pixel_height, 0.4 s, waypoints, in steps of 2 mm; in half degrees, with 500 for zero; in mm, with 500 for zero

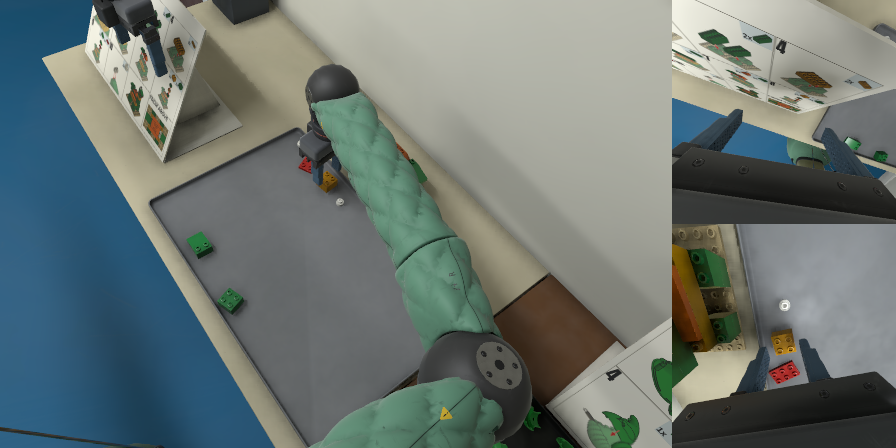R 22 766 607, 0 100 0, -70 0 -71, 42. L -323 597 734, 0 100 0, 70 0 -71, 110. Camera 1594, 4 84 53, 100 -5 0

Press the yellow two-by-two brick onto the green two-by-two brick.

R326176405500501500500 L140051498
